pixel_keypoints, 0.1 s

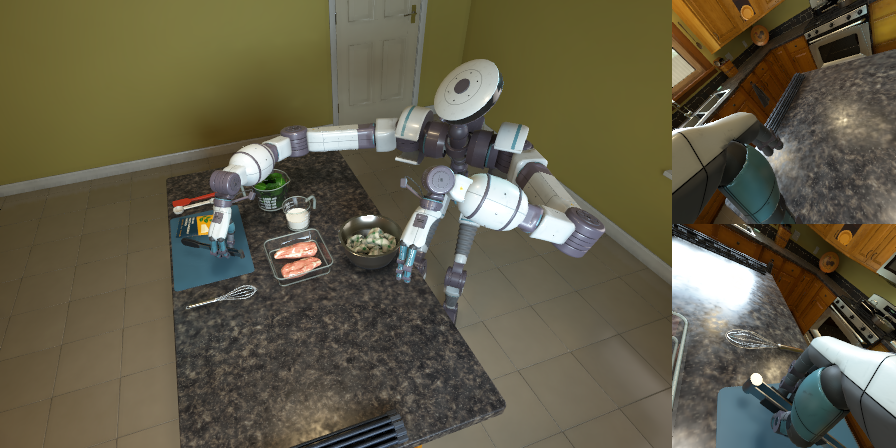R -398 98 1562, 4 76 65, -31 63 -71, 15, tips 22 37 153, 29 73 154, 6 72 154. L 223 106 1277, 3 76 65, 44 -59 67, 119, tips 22 14 152, 30 -130 154, 6 -130 154. Camera 1156, -3 -76 -65

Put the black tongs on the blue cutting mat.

R385507507394540504391545511t504530490i500480492m501489495 L576507500
